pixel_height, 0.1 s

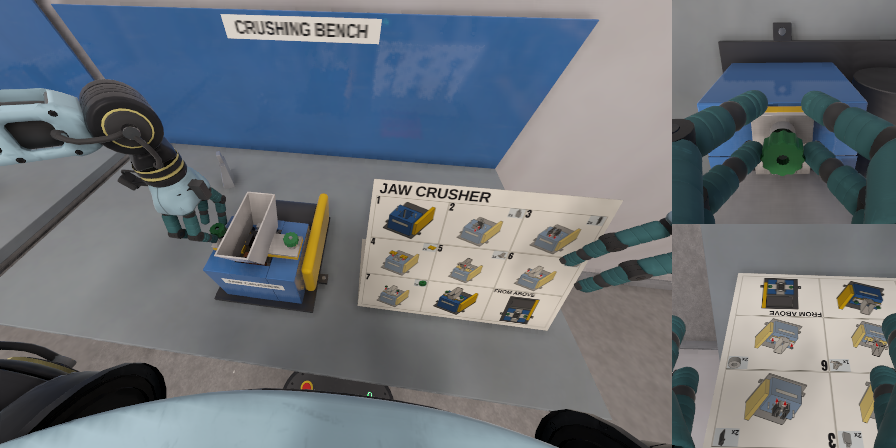R 387 272 124, 0 100 0, -100 0 9, 112, tips 19 -66 131, 19 66 131, -19 66 131, -19 -66 131. L -253 356 264, 1 100 1, 14 -1 99, 19, tips 19 18 131, 19 -17 131, -19 -21 132, -19 20 132. Camera 543, 0 79 61, 100 0 0

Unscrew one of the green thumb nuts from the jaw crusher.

R633274271500500500500t500500500i500500500r500500500 L207230186499450500501t500500500i500500500m500507498r500495499
